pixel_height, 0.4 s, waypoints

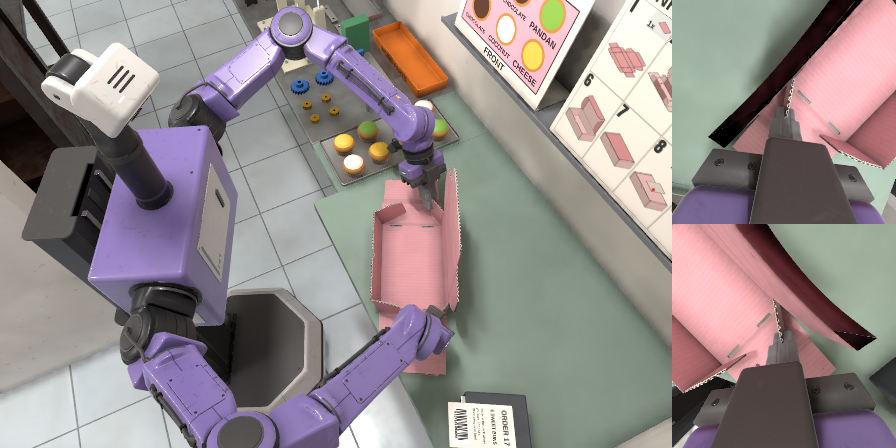R 127 980 336, 27 90 35, 78 1 -63, 2. L 151 979 647, 21 90 -39, -86 -1 -51, 2. Base. Camera 1018, -7 85 52, 100 8 0

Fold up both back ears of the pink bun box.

R425310039502585501498 L428203038502480517498 B500500500
